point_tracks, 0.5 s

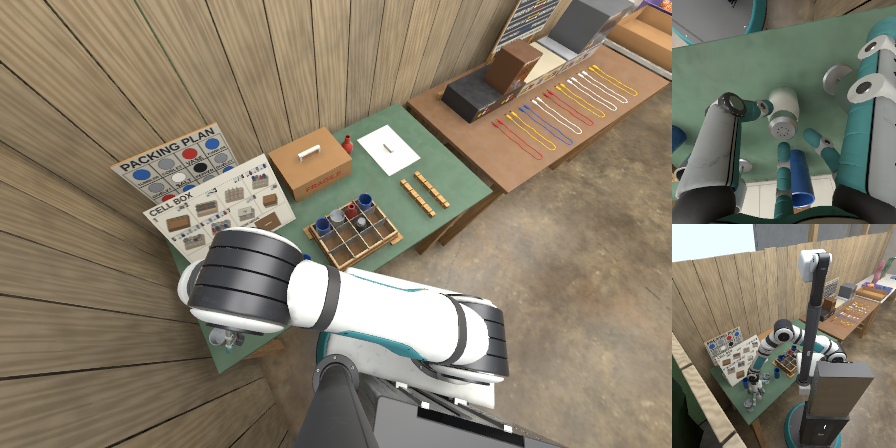R -301 287 835, -1 43 90, -87 -45 21, 52, tips 0 -34 147, 111 -36 131, 20 28 146, -20 27 147, -110 -35 132. Base. Camera 965, 0 -43 -90
0: (229.9, 305.3, 0.727)
1: (252.0, 316.1, 0.828)
2: (234.6, 304.6, 0.842)
3: (0.000, -0.034, 0.147)
4: (0.111, -0.036, 0.131)
5: (0.020, 0.028, 0.146)
6: (-0.020, 0.027, 0.147)
7: (-0.110, -0.035, 0.132)
base: (0.000, 0.000, 0.000)

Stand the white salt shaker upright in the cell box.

0: (230.0, 305.3, 0.726)
1: (250.2, 314.9, 0.829)
2: (236.6, 305.9, 0.841)
3: (0.000, -0.025, 0.147)
4: (0.113, -0.037, 0.129)
5: (0.015, 0.021, 0.147)
6: (-0.015, 0.020, 0.147)
7: (-0.113, -0.036, 0.129)
